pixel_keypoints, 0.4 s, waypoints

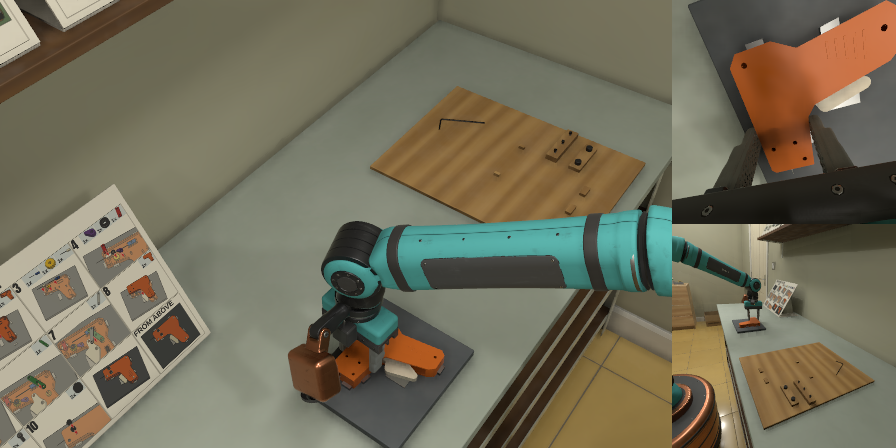R 38 202 1208, 3 69 72, 75 46 -47, 51. Camera 1060, -4 -69 -73

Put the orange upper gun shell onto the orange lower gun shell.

R522621500502670503545713497
